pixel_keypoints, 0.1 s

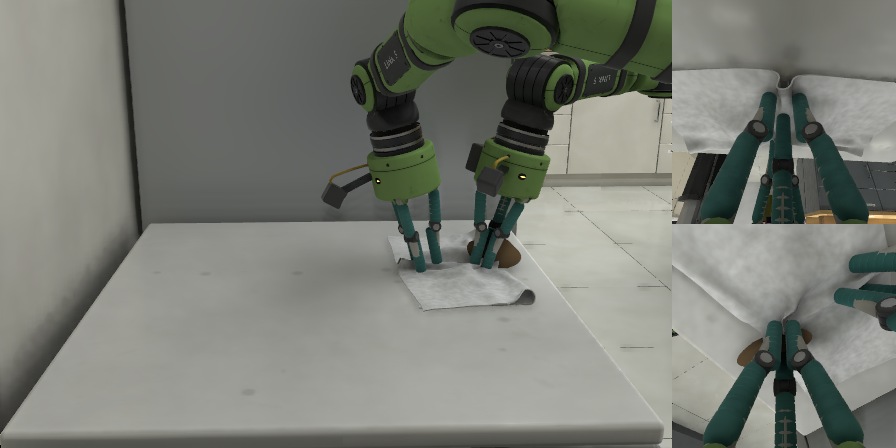R 189 42 1008, -25 93 26, -97 -21 -15, 5. L 112 42 1002, 24 92 30, -56 -12 82, 18. Camera 1199, 0 -96 -29

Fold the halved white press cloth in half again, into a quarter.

R672420502651554502637549503 L565424501578553497593557504
